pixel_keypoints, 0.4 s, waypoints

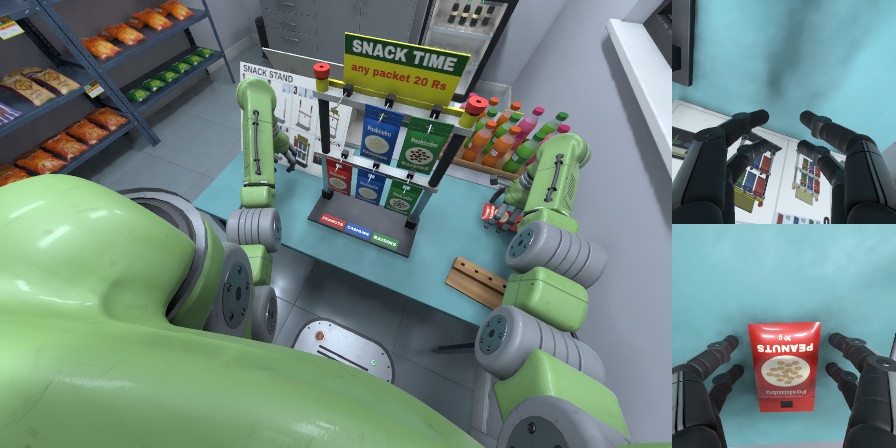R 527 -33 736, 0 51 86, 47 -76 45, 95, tips 19 -56 147, 18 56 147, -18 56 147, -18 -56 147. L -182 -199 751, 1 36 93, -100 -2 2, 32, tips 18 24 147, 18 -24 147, -18 -24 146, -18 24 146. Base. Camera 633, 0 -51 -86

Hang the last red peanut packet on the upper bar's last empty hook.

R684449499656502503661467496t500509500i500496500m500496500r500504500 L435372500436410500454410500t500500500i500500500m500499500r500500500 B500500500
